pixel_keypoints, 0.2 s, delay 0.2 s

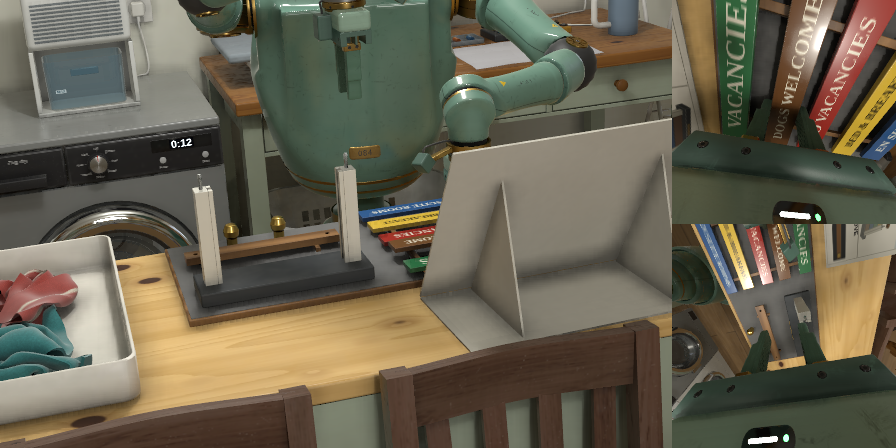R 20 -203 1667, 7 93 35, 26 32 -91, 39. L 215 12 1784, 7 93 35, -26 -32 91, 35. Camera 1550, -7 -93 -35

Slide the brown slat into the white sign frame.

R507175500 L627355494629463481634468499
